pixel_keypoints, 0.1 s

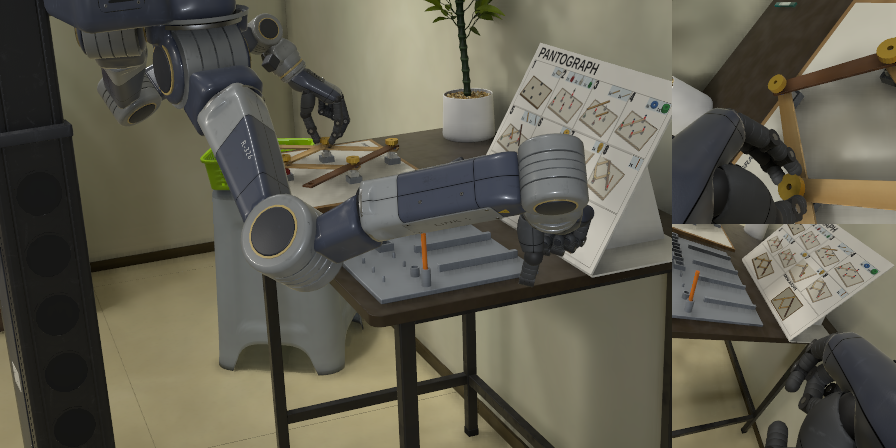R 232 52 1322, -2 80 59, 32 -56 77, 16, tips 18 25 107, 17 69 107, 6 43 74, -10 40 66, -22 39 60. L -21 -174 2230, 6 94 33, -100 3 9, 16, tips 16 -30 124, 25 -60 126, 6 -61 125, -10 -43 56, -22 -42 51. Base. Camera 629, -6 -94 -33

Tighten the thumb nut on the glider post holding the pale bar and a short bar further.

R708439500691579499697549501t500500500i500500501m500500500r500500499l500501500 L485280500484368501493369499t502472488i496515494m499512494r500500500l500500500 B500500500
